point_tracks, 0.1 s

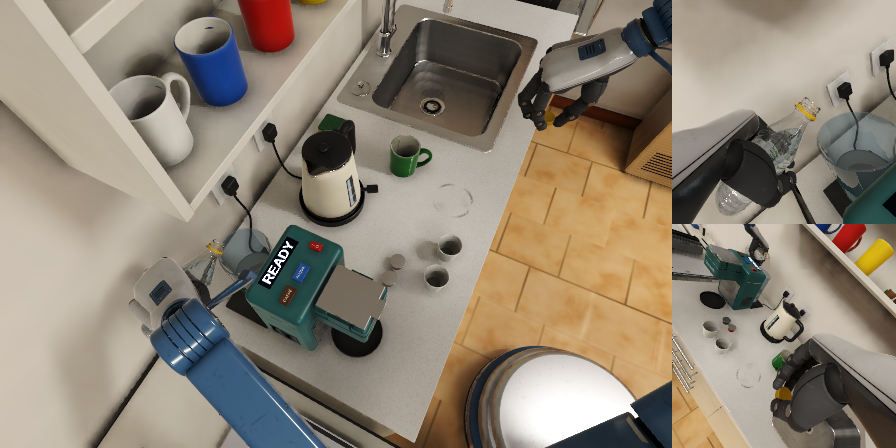R 444 -220 866, 7 43 90, -99 -8 12, 17, tips 21 43 176, 33 76 177, 7 86 177, -15 61 80, -31 60 72. L -286 140 837, 0 30 95, 78 59 -19, 2, tips 22 -48 174, 30 -73 176, 6 -70 174, -17 -67 169, -39 -88 154. Camera 979, -5 -47 -88
0: (572.0, 75.1, 0.759)
1: (556.0, 118.8, 0.864)
2: (537.3, 117.9, 0.869)
3: (0.021, 0.043, 0.176)
4: (0.033, 0.076, 0.177)
5: (0.007, 0.086, 0.177)
6: (-0.015, 0.061, 0.080)
7: (-0.031, 0.060, 0.072)
10: (171.8, 282.2, 0.723)
11: (198.2, 295.3, 0.835)
12: (190.3, 288.4, 0.839)
13: (0.022, -0.048, 0.174)
14: (0.030, -0.073, 0.176)
15: (0.006, -0.070, 0.174)
16: (-0.017, -0.067, 0.169)
17: (-0.039, -0.088, 0.154)

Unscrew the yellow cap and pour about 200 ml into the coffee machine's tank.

0: (572.3, 75.1, 0.759)
1: (552.3, 118.6, 0.865)
2: (541.2, 118.0, 0.868)
3: (0.021, 0.071, 0.166)
4: (0.031, 0.067, 0.173)
5: (0.007, 0.066, 0.167)
6: (-0.015, 0.061, 0.079)
7: (-0.030, 0.059, 0.073)
10: (174.9, 277.5, 0.721)
11: (194.2, 297.1, 0.829)
12: (187.2, 290.7, 0.833)
13: (0.024, -0.070, 0.167)
14: (0.029, -0.061, 0.172)
15: (0.006, -0.068, 0.174)
16: (-0.017, -0.068, 0.169)
17: (-0.039, -0.086, 0.154)
